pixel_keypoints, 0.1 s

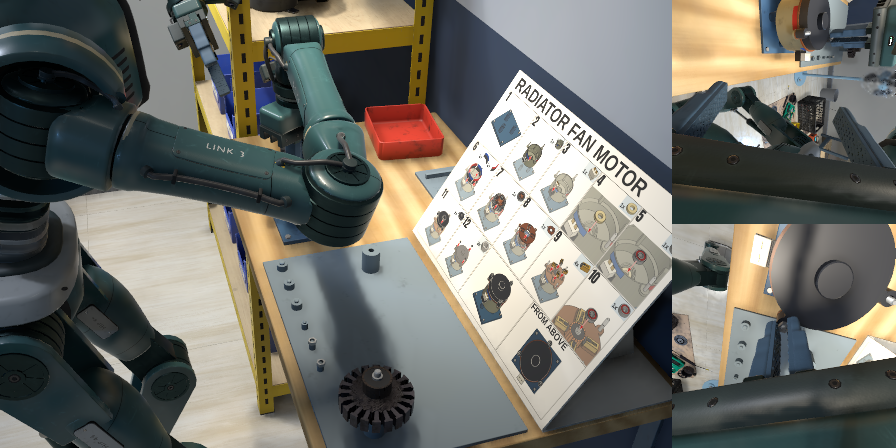R -53 -76 1128, 0 82 58, 69 -42 59, 9. L -206 -257 1291, 40 89 -23, -4 -24 -97, 110. Base. Camera 711, 1 -82 -57

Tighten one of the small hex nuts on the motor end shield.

R462314500458427501470418499 B500500500
